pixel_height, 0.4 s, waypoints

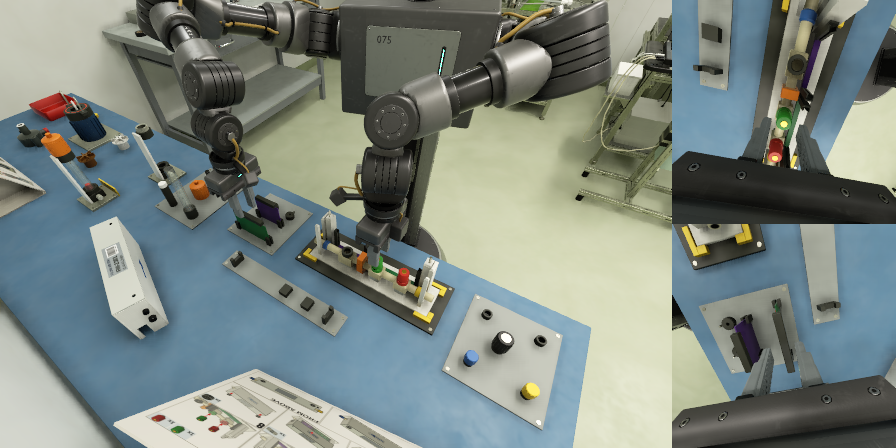R -237 518 544, 0 100 0, -56 0 -83, 30. L 66 521 401, 0 100 0, 56 0 83, 34. Base. Camera 623, -3 73 68, 100 4 0

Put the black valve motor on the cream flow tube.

R247213081500500500470 L411250157500471500503 B500500501
